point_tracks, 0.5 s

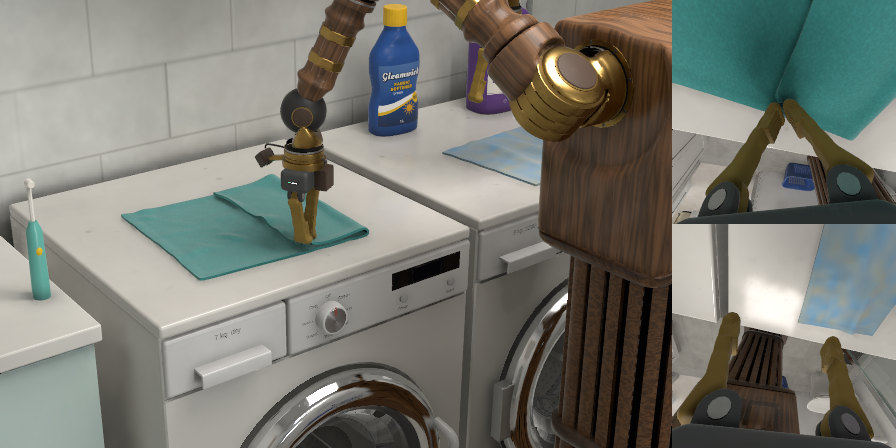R 295 -242 2023, 0 92 40, 80 -24 54, 100. L -50 15 1825, 0 92 40, 38 -37 85, 2. Camera 1628, 0 -92 -40
0: (501.8, 23.2, 1.975)
1: (473.6, 94.7, 1.990)
2: (521.9, 83.1, 2.056)
10: (303.2, 163.4, 1.777)
11: (306.8, 229.9, 1.835)
12: (301.4, 235.0, 1.816)

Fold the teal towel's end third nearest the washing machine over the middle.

0: (501.9, 23.2, 1.975)
1: (473.7, 94.7, 1.990)
2: (521.9, 83.1, 2.056)
10: (289.4, 166.3, 1.767)
11: (295.3, 231.3, 1.831)
12: (285.9, 240.0, 1.799)
